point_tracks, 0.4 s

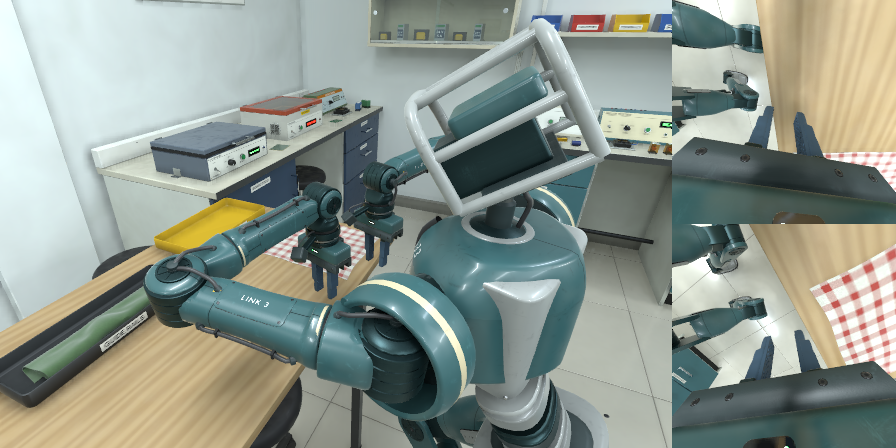R 98 83 950, 1 89 46, -73 -31 61, 30. L -23 139 841, 2 88 47, -72 -31 62, 30. Base. Camera 578, 0 -89 -46
0: (377.5, 212.8, 0.895)
1: (383.6, 260.8, 0.935)
2: (367.3, 253.3, 0.965)
10: (322.5, 239.5, 0.785)
11: (316.5, 282.9, 0.856)
12: (332.7, 292.4, 0.825)
base: (0.000, 0.000, 0.000)

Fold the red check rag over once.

0: (377.6, 212.7, 0.895)
1: (383.7, 260.8, 0.935)
2: (367.4, 253.2, 0.966)
10: (322.6, 239.4, 0.785)
11: (316.5, 282.8, 0.856)
12: (332.8, 292.3, 0.825)
base: (0.009, -0.039, 0.042)
